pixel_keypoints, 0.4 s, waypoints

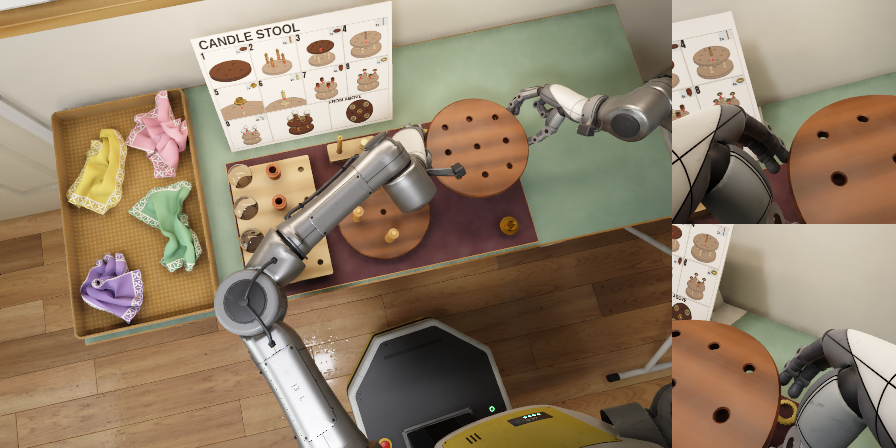R 417 -224 998, -39 34 86, -33 -92 21, 63, tips 12 10 134, 25 92 135, 6 86 135, -11 44 69. L 195 -155 985, 40 9 91, 28 94 -21, 61, tips 12 -11 134, 24 -90 135, 7 -86 135, -11 -44 70. Base. Camera 1087, 0 -18 -98

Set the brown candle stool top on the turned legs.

R660365480628426484617385481t501506500i501496500m500500500r500500501 L505439480531472484523431481t500496500i501502500m500500500r500500500 B500500500
